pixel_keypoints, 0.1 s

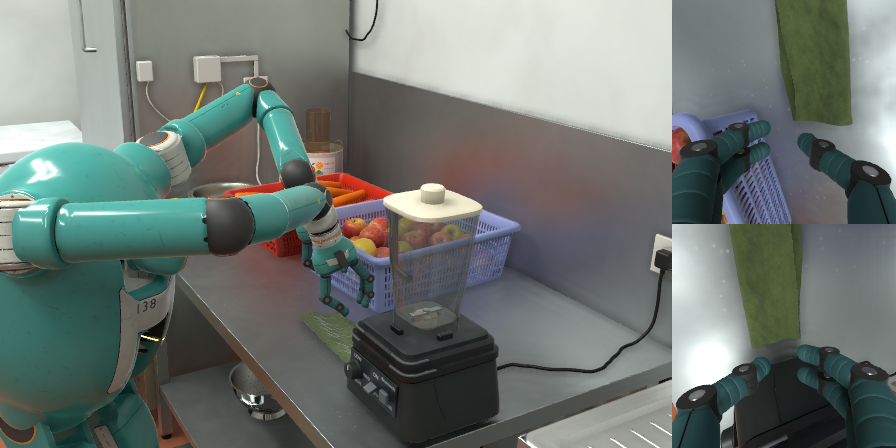R 34 160 1498, 33 86 38, 85 -45 28, 24, tips 0 -21 145, 12 20 146, -12 20 146. L -7 99 1672, 32 85 42, -92 39 -9, 25, tips 0 21 146, 12 -21 147, -12 -20 147. Camera 782, 1 -94 -33

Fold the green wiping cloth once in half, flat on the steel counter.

R495538498504622497526604499t500500500i500500500m500500500 L480492499489565500505555499t500500500i500500500m500500500
